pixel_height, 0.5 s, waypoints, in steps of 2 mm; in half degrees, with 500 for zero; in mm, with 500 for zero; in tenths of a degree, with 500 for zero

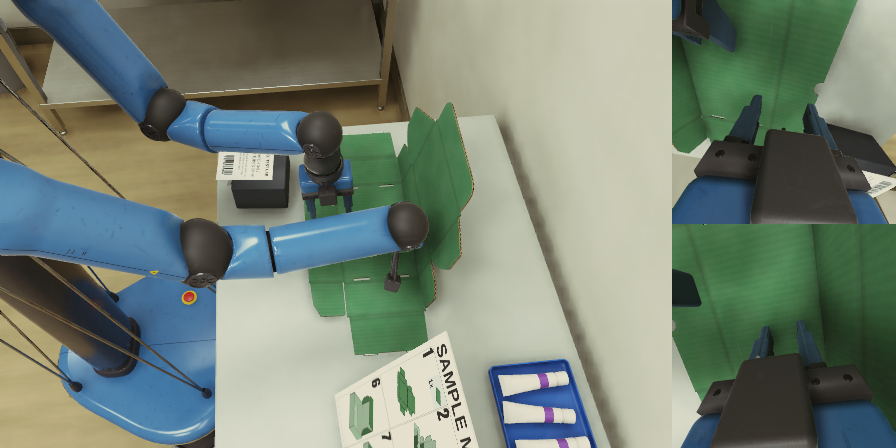R 106 928 515, -3 93 37, 100 0 8, 35. L -9 884 571, 7 100 1, -99 7 -9, 60. Base. Camera 1827, 0 86 52, 100 0 0

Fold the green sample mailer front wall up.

R385245443500499500501 L315213463502501482500 B500500500
